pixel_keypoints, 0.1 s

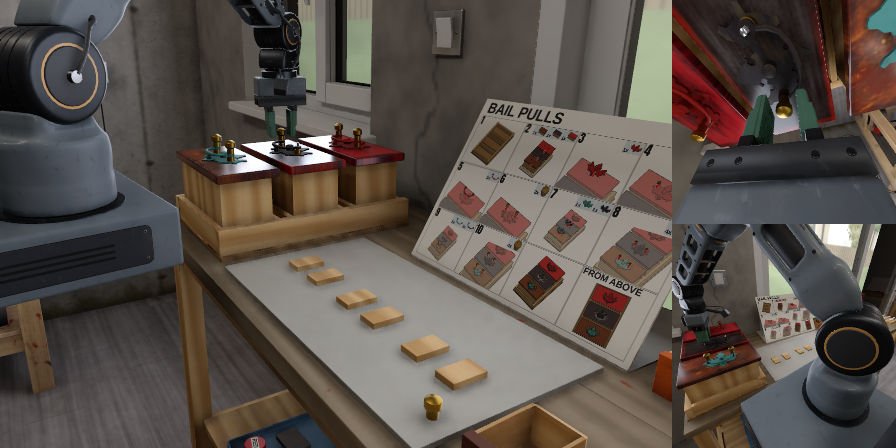R -111 -191 1160, 0 95 32, -95 10 -28, 29. Base. Camera 376, 0 -95 -32

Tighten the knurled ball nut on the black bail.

R443267500453356509436360491 B500500500
